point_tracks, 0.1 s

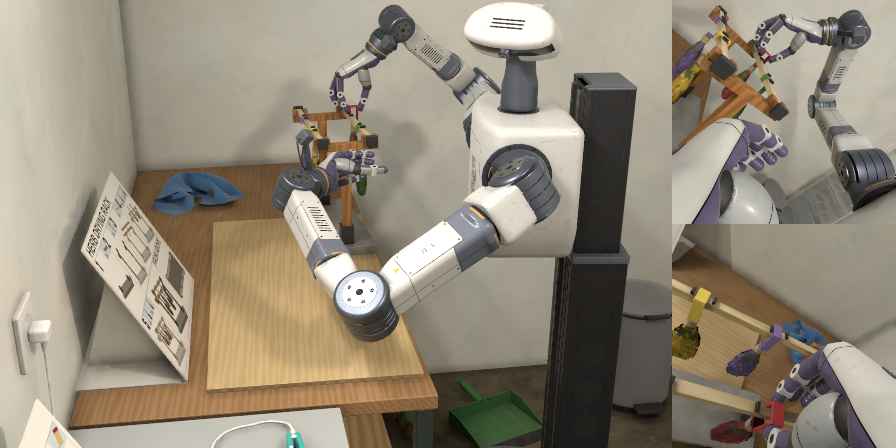R 38 -286 2158, 0 93 37, -100 -2 6, 24, tips 14 28 124, 20 59 126, 4 74 126, -13 75 122, -27 77 110. L 80 -126 1852, 97 -6 24, 25 34 -91, 74, tips 15 -2 125, 21 -91 125, 4 -91 125, -13 -92 122, -28 -94 108. Base. Camera 827, -2 -93 -37
0: (351.0, 55.3, 2.114)
1: (359.9, 104.9, 2.157)
2: (341.8, 104.7, 2.159)
3: (0.014, 0.028, 0.124)
4: (0.020, 0.059, 0.126)
5: (0.004, 0.074, 0.126)
6: (-0.013, 0.075, 0.122)
7: (-0.027, 0.077, 0.110)
10: (317.2, 165.1, 1.823)
11: (380.0, 169.1, 1.809)
12: (367.0, 156.3, 1.894)
13: (0.015, -0.002, 0.125)
14: (0.021, -0.091, 0.125)
15: (0.004, -0.091, 0.125)
16: (-0.013, -0.092, 0.122)
17: (-0.028, -0.094, 0.108)
base: (0.000, 0.000, 0.000)

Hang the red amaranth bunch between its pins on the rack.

0: (347.3, 56.4, 2.113)
1: (353.2, 106.0, 2.156)
2: (341.2, 105.9, 2.158)
3: (0.015, 0.037, 0.122)
4: (0.020, 0.051, 0.123)
5: (0.003, 0.074, 0.126)
10: (317.1, 165.1, 1.823)
11: (380.0, 169.1, 1.809)
12: (366.9, 156.3, 1.894)
13: (0.016, -0.002, 0.125)
14: (0.021, -0.091, 0.126)
16: (-0.013, -0.091, 0.122)
